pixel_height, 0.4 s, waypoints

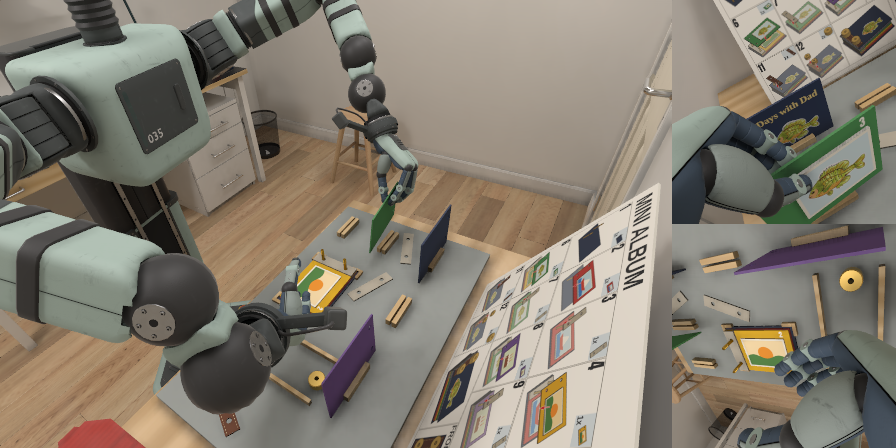R -79 375 340, 11 0 99, 0 100 0, 50, tips 13 8 104, 18 70 105, 4 70 105, -11 71 102. L 68 421 580, -25 90 -36, -84 -2 55, 0, tips 14 -32 104, 17 -45 105, 3 -44 105, -10 -43 102. Base. Camera 534, -5 63 77, 100 8 0

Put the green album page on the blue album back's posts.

R299280159500500500481t499510500i500491499m500492500r500490500 L378200127514492537501t501485494i499510496m500504499r500501500 B500500500
